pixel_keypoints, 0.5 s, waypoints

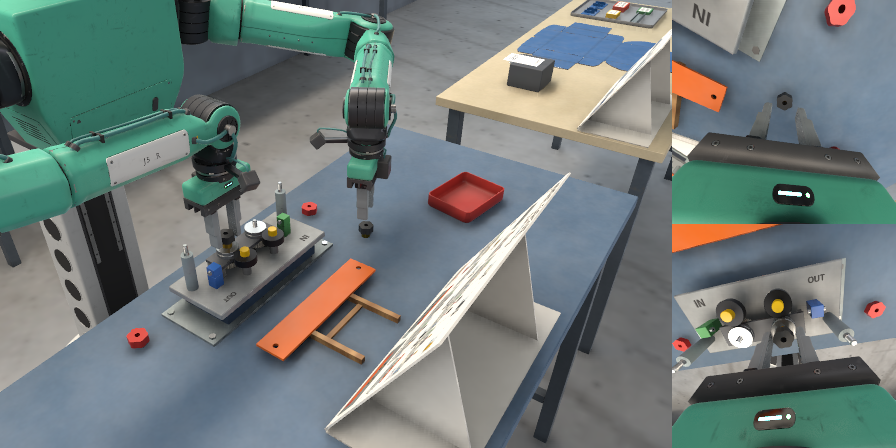R -189 18 1019, 1 82 57, -59 47 -66, 35. L 58 -33 1168, 1 82 57, 27 -55 79, 36. Base. Camera 713, -1 -82 -57

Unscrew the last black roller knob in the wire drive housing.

R381424500405516480374512521 L529392500531462500525485500 B500500500
